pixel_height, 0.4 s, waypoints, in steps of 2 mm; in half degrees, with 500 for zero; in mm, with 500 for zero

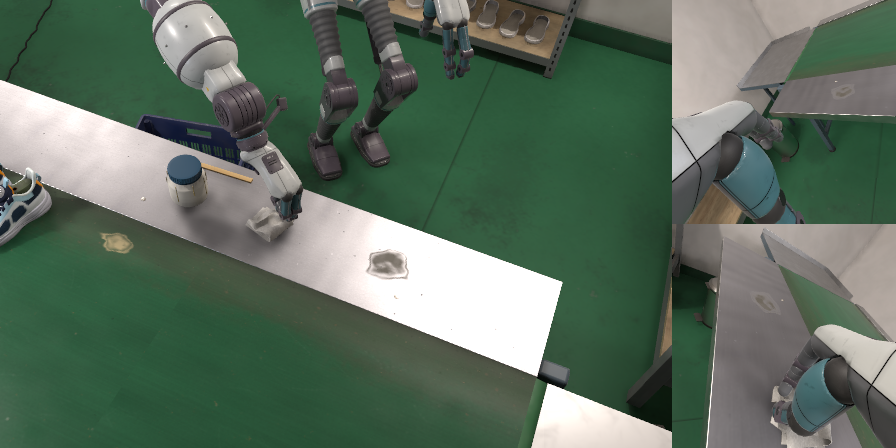R -68 1172 913, 2 100 -4, 57 -5 -82, 0, tips 22 44 152, 24 74 154, 9 55 83. L 259 944 1185, 0 100 0, -37 0 93, 119, tips 22 14 152, 30 -130 154, 6 -130 154. Camera 1997, 3 80 60, 100 -4 0

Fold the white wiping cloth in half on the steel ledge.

R284212411500500500514t500489501i499509501m499500508 L438049526
